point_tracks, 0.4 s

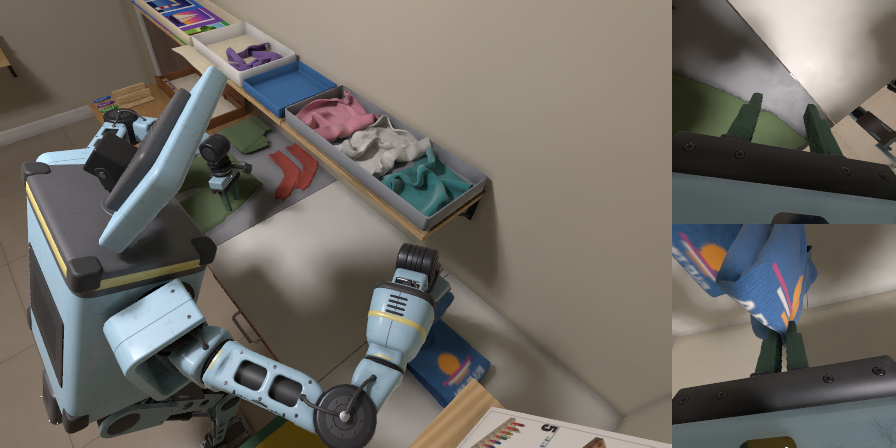R 225 154 934, 32 37 87, -64 -59 49, 7. L -353 -74 1310, 8 75 66, -26 65 -71, 50. Base. Camera 1831, 3 -66 -75
0: (421.8, 273.7, 0.830)
1: (431.9, 290.2, 0.928)
2: (423.4, 282.6, 0.941)
10: (222.0, 171.7, 1.231)
11: (226.8, 207.6, 1.285)
12: (236.2, 195.1, 1.335)
base: (0.000, 0.000, 0.000)

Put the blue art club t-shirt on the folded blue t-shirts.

0: (429.4, 283.3, 0.823)
1: (438.9, 299.1, 0.921)
2: (430.2, 291.3, 0.934)
10: (222.1, 171.7, 1.231)
11: (226.7, 207.6, 1.285)
12: (236.2, 195.1, 1.335)
